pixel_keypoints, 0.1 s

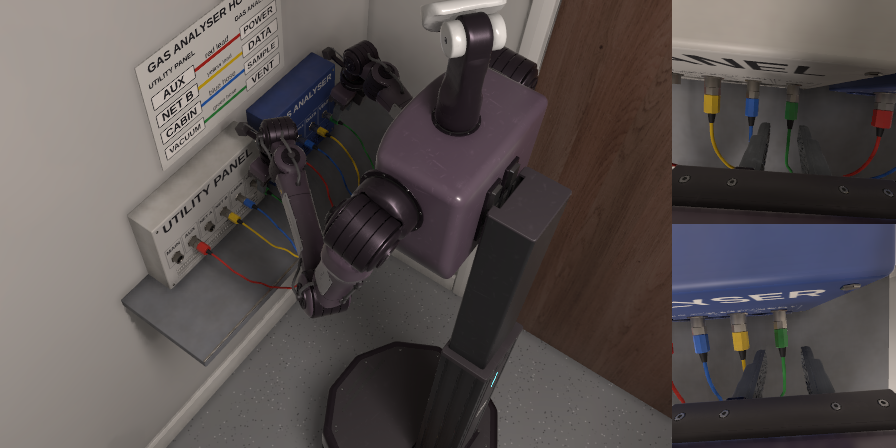R 16 -292 1911, -20 45 87, 59 -65 48, 37. L -163 -98 1758, -19 45 87, 59 -65 47, 30. Base. Camera 1531, 1 -58 -81

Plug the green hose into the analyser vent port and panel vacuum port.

R525287494504344491523314499 L442408484444429490422464480 B500500500
